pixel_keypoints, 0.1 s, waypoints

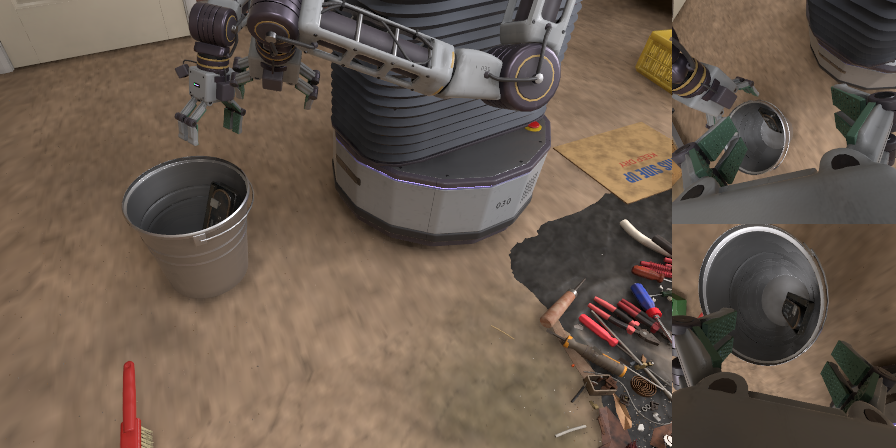R -276 -196 1021, -16 84 52, 58 -35 74, 112. L -113 -246 862, -13 22 97, 99 13 11, 112. Camera 930, 0 -72 -70

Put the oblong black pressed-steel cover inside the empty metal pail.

R376279494350371493398352498 L440248500474311500404294500
